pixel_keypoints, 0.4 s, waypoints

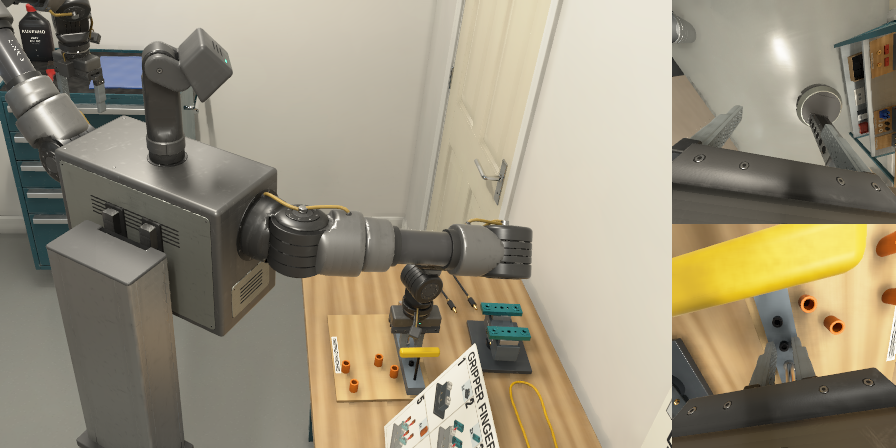R 173 296 1617, -7 82 57, -99 -1 -11, 22. L -623 -304 1690, -6 82 57, 87 32 -37, 110. Base. Camera 1201, 6 -82 -57

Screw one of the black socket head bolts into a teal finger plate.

R579628500576685500567685501 L241246500 B500500499
